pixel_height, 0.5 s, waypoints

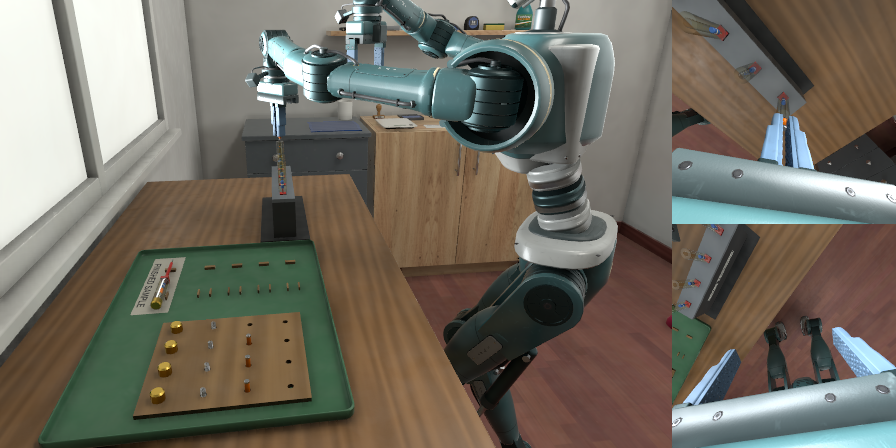R 71 111 1210, 0 100 0, 55 0 84, 110. L -145 246 1233, 0 100 0, -67 0 74, 6. Base. Camera 442, 0 38 93, 100 0 0

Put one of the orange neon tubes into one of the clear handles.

R365075331 L278132192500500500494
